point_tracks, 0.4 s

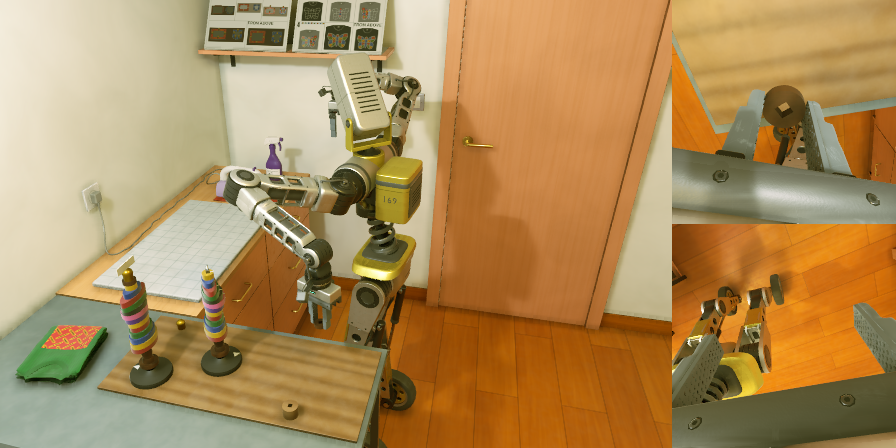R 17 -368 2042, 2 88 47, 41 -44 80, 110. L -41 257 1394, 2 88 47, -78 -28 56, 33. Base. Camera 1894, -2 -88 -47
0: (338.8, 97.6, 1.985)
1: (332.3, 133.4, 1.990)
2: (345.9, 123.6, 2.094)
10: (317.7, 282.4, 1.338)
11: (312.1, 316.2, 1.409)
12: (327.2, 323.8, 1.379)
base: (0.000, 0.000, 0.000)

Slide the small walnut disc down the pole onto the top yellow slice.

10: (280.1, 260.6, 1.299)
11: (280.2, 298.9, 1.361)
12: (286.3, 301.3, 1.351)
